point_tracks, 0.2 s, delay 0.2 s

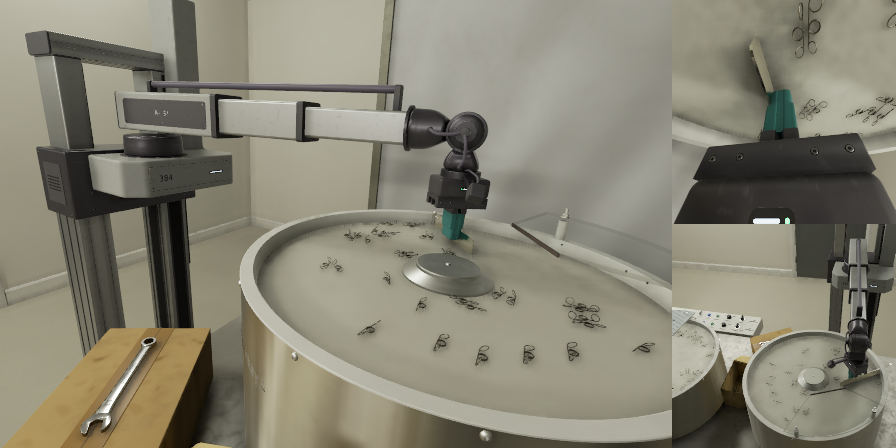R 220 13 663, -6 96 29, -99 -2 -12, 0. Camera 463, 5 -96 -29
0: (460.3, 167.1, 0.629)
1: (455.0, 230.0, 0.664)
2: (445.1, 229.8, 0.662)

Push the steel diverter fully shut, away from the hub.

0: (466.5, 167.4, 0.629)
1: (460.9, 230.0, 0.666)
2: (451.3, 230.1, 0.662)
